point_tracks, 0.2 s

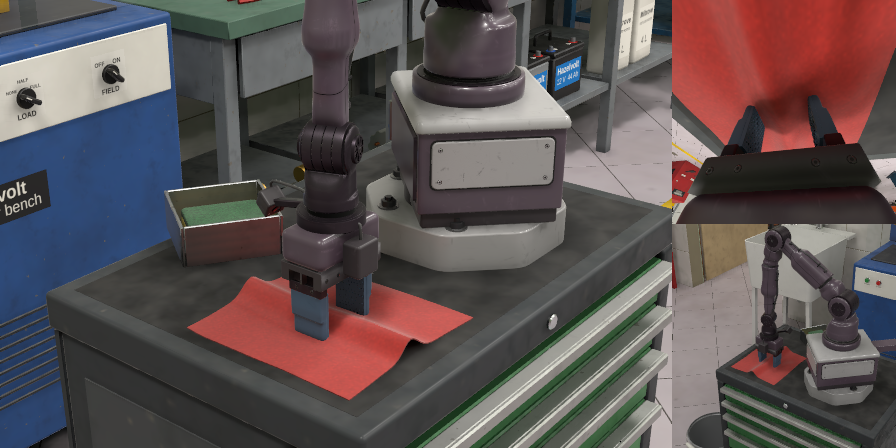R -4 91 1153, 1 91 40, 63 -32 71, 55. Camera 1426, -1 -91 -40
0: (330.0, 204.1, 1.104)
1: (307.6, 325.5, 1.126)
2: (354.1, 298.1, 1.179)

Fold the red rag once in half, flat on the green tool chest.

0: (330.7, 207.0, 1.106)
1: (306.6, 329.2, 1.126)
2: (356.1, 299.8, 1.182)
